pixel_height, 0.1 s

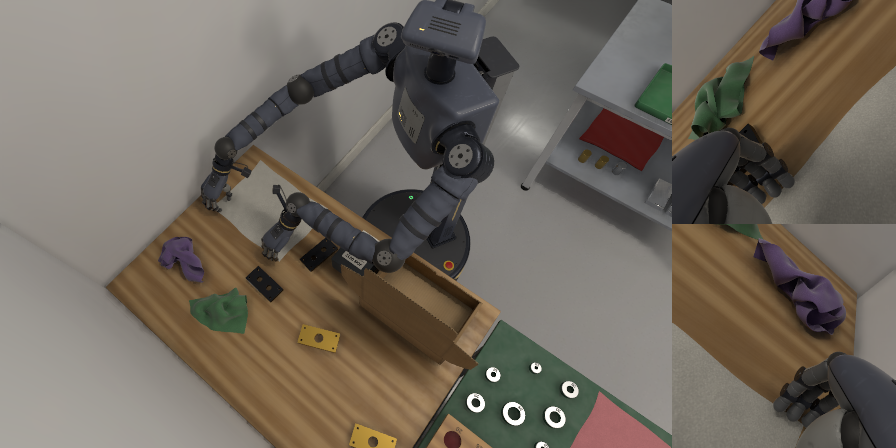R -462 1362 767, 0 100 0, -62 0 -78, 35, tips 15 22 124, 21 72 126, 4 72 125, -12 73 122, -28 75 110. L -261 1363 598, 1 100 0, 81 -1 59, 35, tips 15 -22 124, 21 -72 126, 4 -72 125, -12 -73 122, -28 -75 110. Base. Camera 1386, -4 89 44, 100 5 0

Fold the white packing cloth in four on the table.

R223203021t500500500i500500500m500500500r500500500l500499499 L276246020500500500499t500500500i500500500m500500500r500500500l500501499 B500500500
